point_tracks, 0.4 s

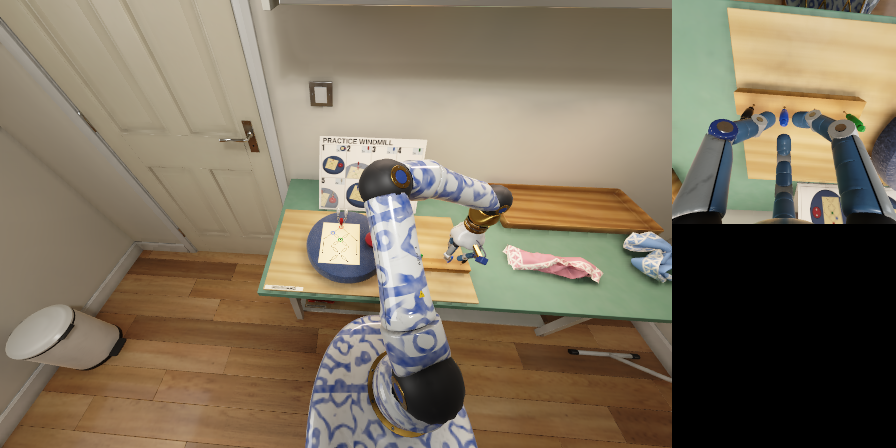R 387 101 752, 1 64 77, -87 -38 32, 24, tips 0 -20 147, 17 10 146, -17 10 146. Base. Head 0 50. Camera 1540, 0 -64 -77
0: (468.9, 231.6, 0.659)
1: (459.6, 256.6, 0.745)
2: (445.9, 251.1, 0.759)
3: (0.000, -0.020, 0.147)
4: (0.017, 0.010, 0.146)
5: (-0.017, 0.010, 0.146)
base: (0.000, 0.000, 0.000)
head: (-0.001, 0.878)

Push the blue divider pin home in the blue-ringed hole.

0: (465.7, 235.5, 0.675)
1: (456.9, 259.5, 0.761)
2: (443.6, 254.0, 0.774)
head: (-0.004, 0.879)
